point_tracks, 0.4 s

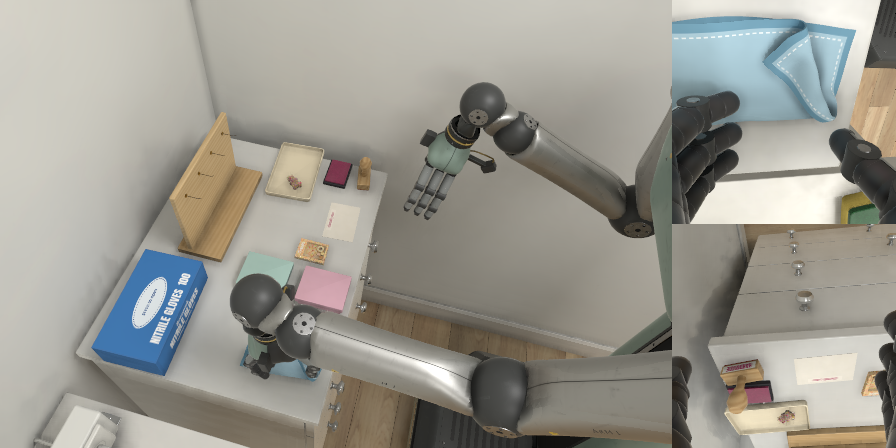R 189 -88 1044, -28 51 82, -26 78 -57, 126, tips 0 -75 145, 23 74 147, 0 74 147, -23 74 147. L -84 254 882, 12 62 77, 95 14 -26, 60, tips 0 41 145, 23 -38 147, 0 -37 147, -23 -40 147. Camera 1714, 4 -59 -81
0: (450.6, 145.5, 0.946)
1: (429.1, 157.2, 1.086)
2: (418.4, 207.6, 1.003)
3: (0.000, -0.075, 0.145)
4: (0.023, 0.074, 0.147)
5: (0.000, 0.074, 0.147)
6: (-0.023, 0.074, 0.147)
10: (273.6, 335.0, 0.789)
11: (309.2, 369.8, 0.872)
12: (267.5, 360.1, 0.893)
13: (0.000, 0.041, 0.145)
14: (0.023, -0.038, 0.147)
15: (0.000, -0.037, 0.147)
16: (-0.023, -0.040, 0.147)

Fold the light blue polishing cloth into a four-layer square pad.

0: (450.7, 145.5, 0.946)
1: (429.2, 157.2, 1.086)
2: (418.5, 207.6, 1.003)
10: (264.6, 331.6, 0.792)
11: (295.6, 365.1, 0.877)
12: (266.3, 358.4, 0.892)
13: (0.000, 0.026, 0.145)
14: (0.023, -0.024, 0.147)
15: (0.000, -0.026, 0.147)
16: (-0.023, -0.024, 0.147)
